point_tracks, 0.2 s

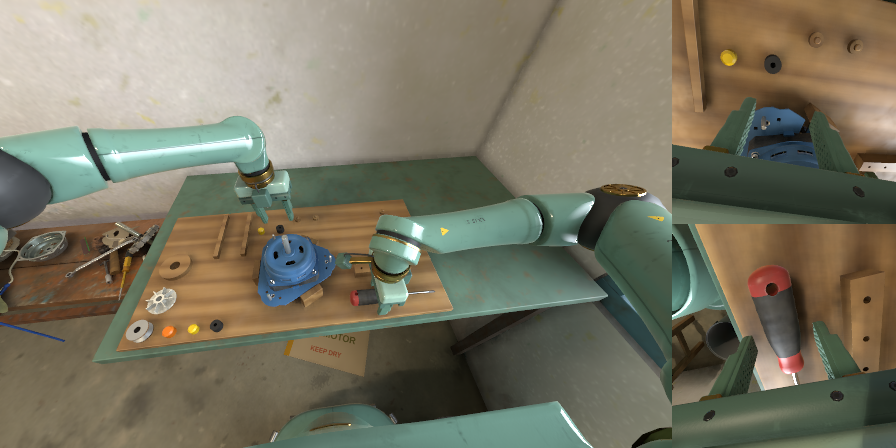R 98 163 510, 0 66 75, -11 -75 66, 58. L -149 -19 569, 10 64 76, 99 -11 -5, 56. Base. Camera 523, 0 -66 -75
0: (387.0, 267.6, 0.420)
1: (382.2, 311.8, 0.485)
2: (374.1, 279.0, 0.536)
10: (259.4, 178.1, 0.478)
11: (291.2, 213.8, 0.568)
12: (261.9, 217.0, 0.571)
base: (0.000, 0.000, 0.000)

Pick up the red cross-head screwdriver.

0: (386.8, 268.5, 0.422)
1: (382.0, 312.2, 0.487)
2: (373.9, 279.5, 0.538)
10: (251.0, 172.7, 0.428)
11: (292.8, 210.4, 0.513)
12: (262.0, 217.0, 0.523)
